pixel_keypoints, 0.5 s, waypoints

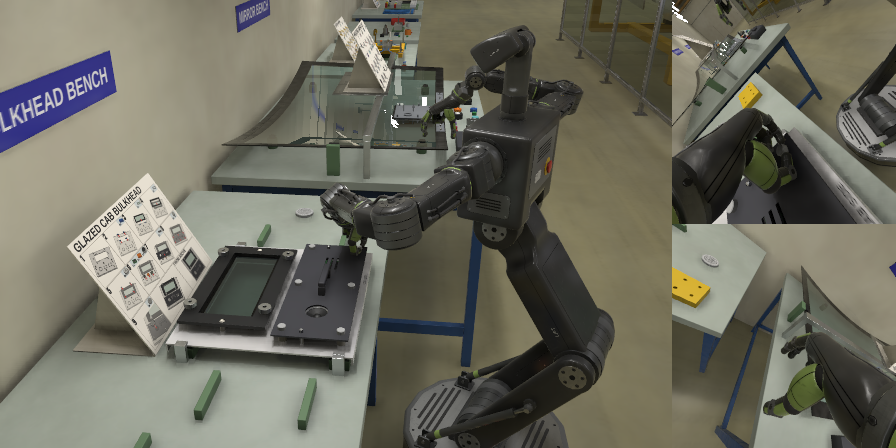R 352 -309 2131, 1 90 43, -93 -15 33, 81, tips 15 -1 125, 24 94 126, 7 95 125, -10 40 66, -21 40 59. L 62 72 1655, 3 89 46, -39 43 -81, 7, tips 19 -31 106, 18 -62 108, 7 -44 64, -10 -43 57, -22 -42 52. Base. Camera 846, -1 -90 -43

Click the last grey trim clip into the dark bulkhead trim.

R603313500614366501588362499t500499500m500500500r500500500l500500500 L523470501521535499526526503t498505501i499493500m500501509r500502505l500502505 B500500500
